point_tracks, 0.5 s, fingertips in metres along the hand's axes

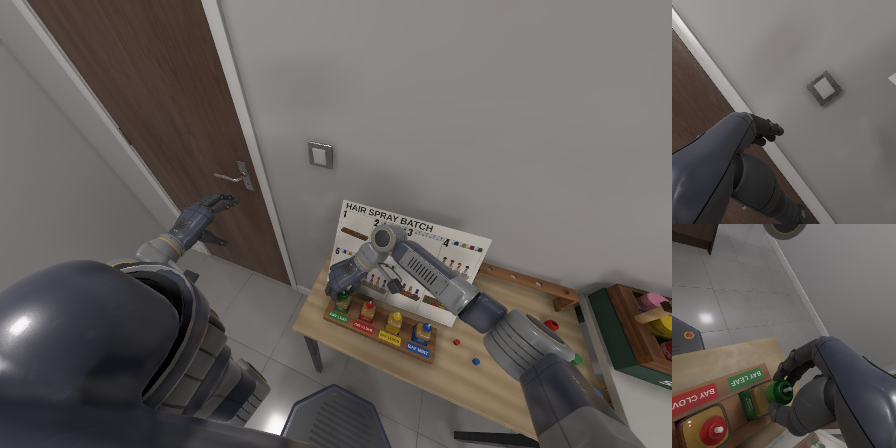R 23 207 656, 0 67 75, -96 22 -20, 21, tips 14 28 124, 24 64 126, 6 64 125, -10 40 61, -21 40 55. L -286 -5 596, 27 -1 96, -27 96 9, 96, tips 15 12 123, 21 -106 124, 4 -106 125, -13 -107 122, -28 -104 102. Base. Camera 731, 0 -67 -74
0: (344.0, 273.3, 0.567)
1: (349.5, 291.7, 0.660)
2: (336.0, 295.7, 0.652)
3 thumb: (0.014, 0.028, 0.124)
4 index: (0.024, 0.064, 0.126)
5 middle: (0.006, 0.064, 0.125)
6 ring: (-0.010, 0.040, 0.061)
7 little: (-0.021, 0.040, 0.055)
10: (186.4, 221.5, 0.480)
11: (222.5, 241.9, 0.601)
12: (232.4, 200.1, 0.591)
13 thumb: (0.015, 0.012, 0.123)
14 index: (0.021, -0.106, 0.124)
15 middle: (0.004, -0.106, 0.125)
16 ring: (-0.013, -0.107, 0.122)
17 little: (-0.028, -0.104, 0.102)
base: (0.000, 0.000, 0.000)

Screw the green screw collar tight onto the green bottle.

0: (343.2, 273.9, 0.566)
1: (345.9, 297.0, 0.650)
2: (338.9, 291.3, 0.662)
3 thumb: (0.017, 0.047, 0.118)
4 index: (0.023, 0.052, 0.122)
5 middle: (0.006, 0.054, 0.121)
6 ring: (-0.010, 0.041, 0.057)
7 little: (-0.021, 0.041, 0.052)
10: (186.4, 221.4, 0.481)
11: (222.4, 241.8, 0.601)
12: (232.3, 200.0, 0.591)
